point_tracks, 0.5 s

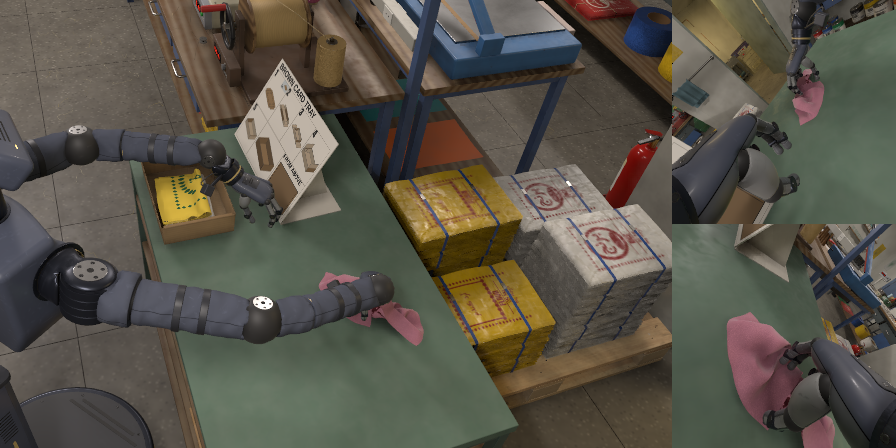R 74 201 1765, -7 67 74, 7 -73 68, 68, tips 15 5 125, 24 88 125, 6 88 126, -10 40 66, -21 39 59. L -193 -10 1782, 6 72 69, -98 -9 18, 35, tips 15 -22 124, 24 -72 126, 6 -72 125, -10 -40 66, -22 -39 60. Base. Camera 2270, 11 -69 -72
0: (368.8, 272.5, 1.677)
1: (363.2, 315.6, 1.736)
2: (364.4, 287.8, 1.795)
3: (0.015, 0.005, 0.125)
4: (0.024, 0.088, 0.125)
5: (0.006, 0.088, 0.126)
6: (-0.010, 0.040, 0.066)
7: (-0.021, 0.039, 0.059)
10: (254.0, 183.9, 1.698)
11: (250.4, 218.1, 1.787)
12: (270.8, 220.0, 1.777)
13: (0.015, -0.022, 0.124)
14: (0.024, -0.072, 0.126)
15: (0.006, -0.072, 0.125)
16: (-0.010, -0.040, 0.066)
17: (-0.022, -0.039, 0.060)
base: (0.000, 0.000, 0.000)

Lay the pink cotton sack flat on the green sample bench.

0: (367.5, 280.6, 1.694)
1: (362.1, 322.7, 1.754)
2: (363.2, 294.6, 1.813)
4: (0.024, 0.089, 0.125)
7: (-0.022, 0.039, 0.059)
10: (253.9, 184.1, 1.698)
11: (250.2, 218.3, 1.786)
12: (270.8, 220.2, 1.776)
15: (0.007, -0.073, 0.125)
17: (-0.021, -0.039, 0.060)
